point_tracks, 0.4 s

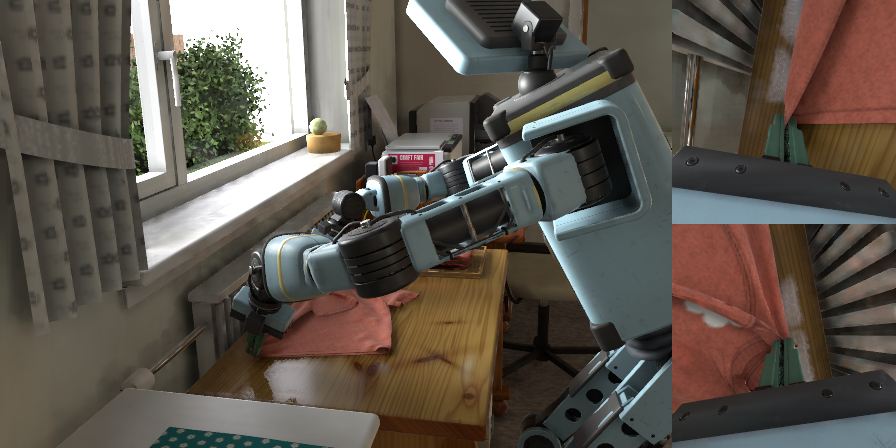R -50 143 1707, -39 92 -1, -91 -38 15, 3. L -162 244 1334, -24 79 56, 91 39 -16, 3. Base. Camera 586, -5 -97 -25
0: (333.8, 235.8, 1.709)
1: (319.4, 281.3, 1.706)
2: (311.2, 277.7, 1.709)
10: (264.0, 302.4, 1.268)
11: (257.9, 349.2, 1.332)
12: (247.6, 344.3, 1.336)
base: (0.000, 0.000, 0.000)

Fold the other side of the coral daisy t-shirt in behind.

0: (333.9, 234.5, 1.709)
1: (323.9, 282.0, 1.704)
2: (306.7, 274.4, 1.711)
10: (263.1, 300.4, 1.265)
11: (262.9, 350.0, 1.328)
12: (241.4, 339.7, 1.336)
